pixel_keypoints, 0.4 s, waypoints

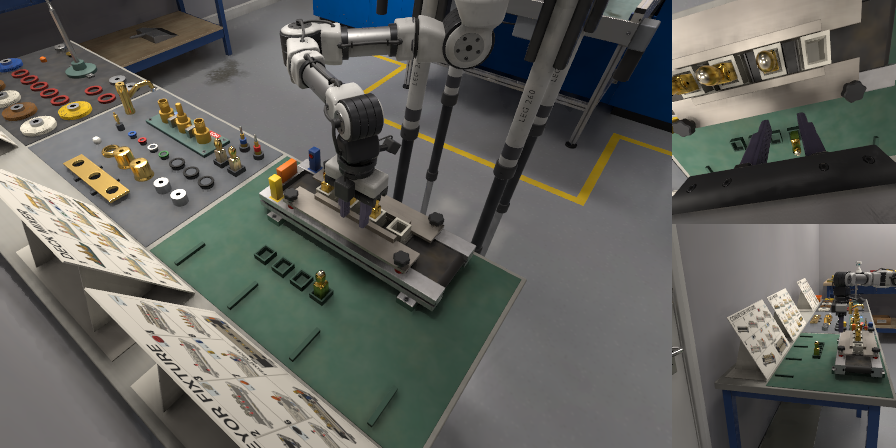R 37 -17 790, 0 68 73, 78 46 -43, 36. Base. Camera 715, 0 -69 -73

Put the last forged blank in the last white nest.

R487475453478531459501552458 B500500500
